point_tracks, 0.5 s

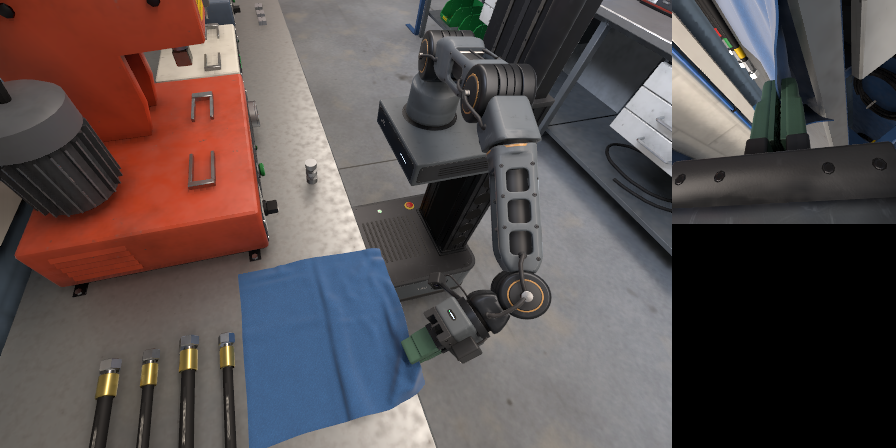R 128 209 526, -81 55 19, 52 53 67, 2. Camera 578, 1 -60 -80
0: (477.9, 313.7, 0.503)
1: (410.2, 348.0, 0.519)
2: (414.8, 351.5, 0.533)

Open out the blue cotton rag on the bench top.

0: (481.7, 322.5, 0.538)
1: (415.9, 347.6, 0.527)
2: (416.3, 351.4, 0.542)
